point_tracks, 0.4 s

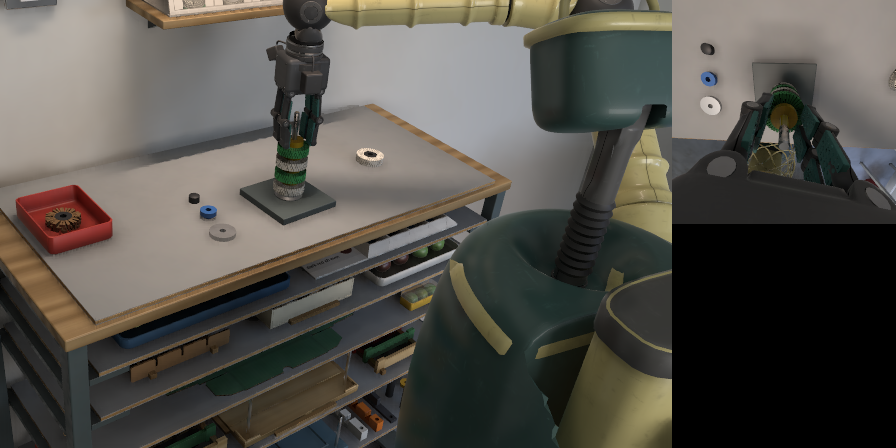R -73 -164 1414, -13 85 52, 88 -14 45, 39. Camera 756, 12 -85 -52
0: (301.2, 68.0, 1.352)
1: (279.1, 133.0, 1.401)
2: (309.1, 130.0, 1.427)

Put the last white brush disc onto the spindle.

0: (301.6, 65.4, 1.349)
1: (276.0, 131.1, 1.395)
2: (312.7, 127.4, 1.427)
